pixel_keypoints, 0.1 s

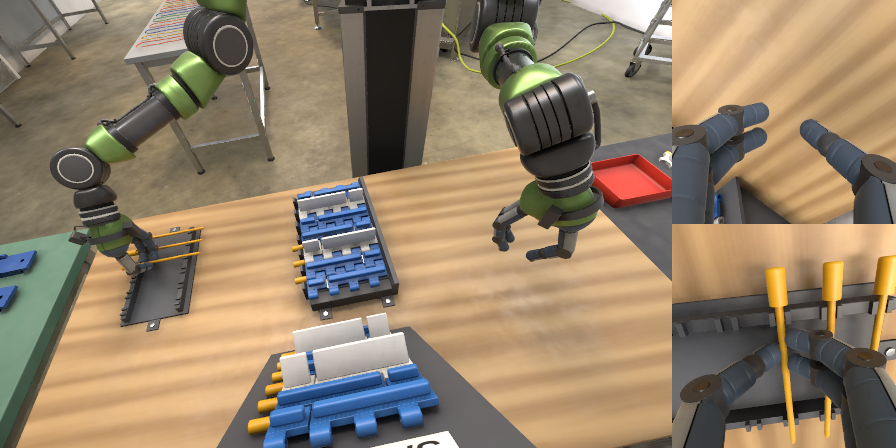R -425 84 695, 8 57 82, -17 -80 57, 2, tips 0 -10 145, 12 9 146, -12 9 146. L 313 39 521, 3 59 80, 76 50 -40, 25, tips 0 22 145, 12 -20 146, -12 -21 147. Base. Camera 576, -10 -63 -77

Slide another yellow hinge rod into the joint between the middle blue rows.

R277510499312558502313549496t500505498i500497499m500497498 L721463500698544498668521502t500500500i500500500m500500500 B500500500
